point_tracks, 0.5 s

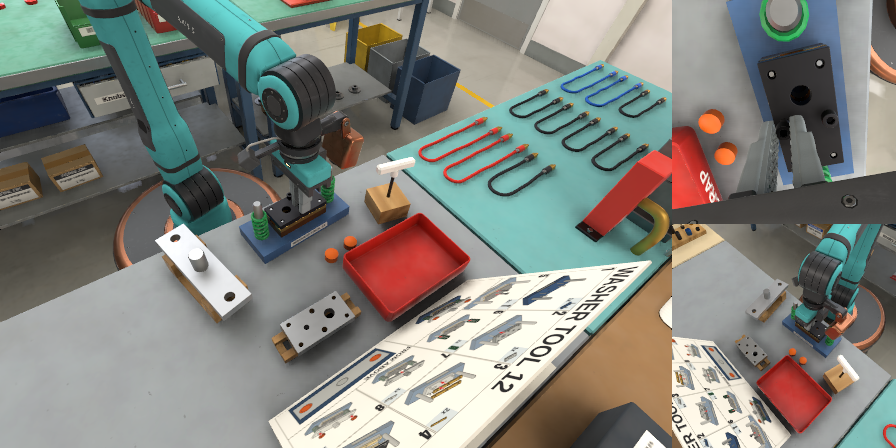R -65 -40 664, -5 64 77, -63 -62 46, 12. Camera 575, 6 -63 -77
0: (298.6, 151.1, 0.572)
1: (305.2, 206.9, 0.657)
2: (295.2, 196.8, 0.671)

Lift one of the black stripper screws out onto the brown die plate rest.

0: (298.4, 145.8, 0.564)
1: (303.6, 201.4, 0.651)
2: (296.5, 194.4, 0.661)
